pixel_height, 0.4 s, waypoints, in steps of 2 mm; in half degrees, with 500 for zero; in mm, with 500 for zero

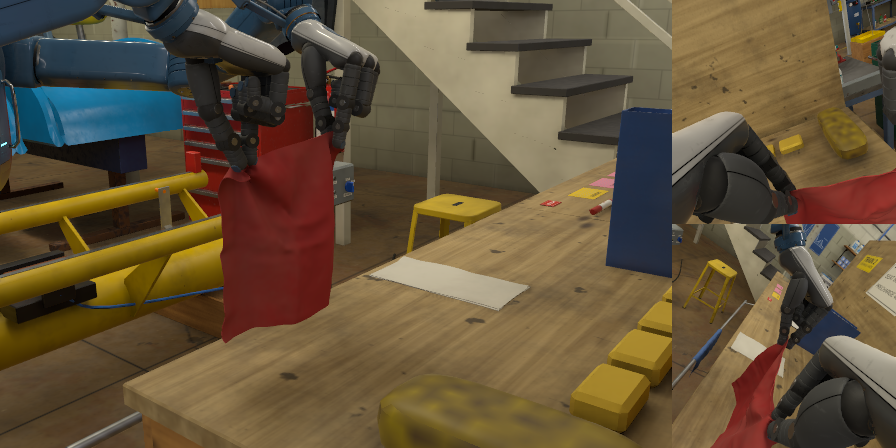R -121 164 910, 11 99 10, 73 -14 67, 0, tips 21 55 178, 24 73 179, 9 64 89, -14 61 79, -31 60 72. L -3 167 1064, -3 95 -30, -85 14 52, 0, tips 18 -58 178, 24 -76 179, 9 -64 89, -15 -61 79, -31 -60 72. Camera 1345, 0 28 96, 100 1 0

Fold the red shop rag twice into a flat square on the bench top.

R241152590500499500500t501513496i502488496m500500500r500500500l501500500 L332135589500500500500t506476491i503522491m500500500r500500500l501500501
